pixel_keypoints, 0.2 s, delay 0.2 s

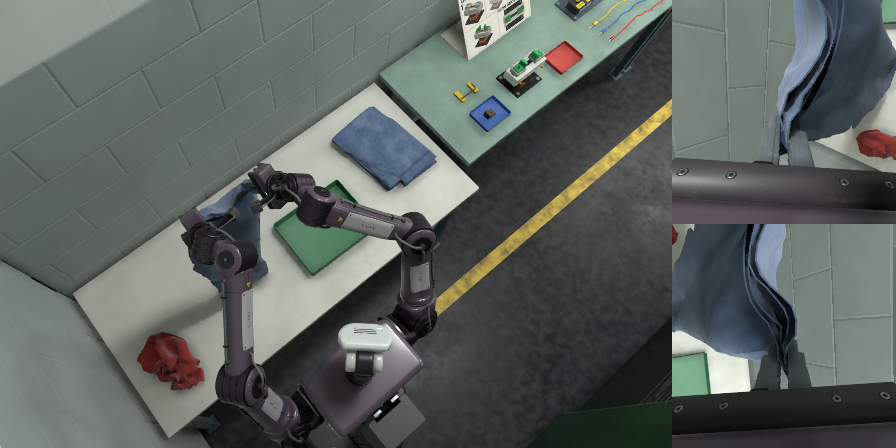R -230 -100 1463, -68 -7 73, -44 -76 -48, 7. L -357 -7 1423, -37 -27 89, 46 78 43, 7. Base. Camera 2206, 1 -36 -93

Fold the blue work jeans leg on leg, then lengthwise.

R447454503420456502417448504 L375525502369509501364500503 B500500500
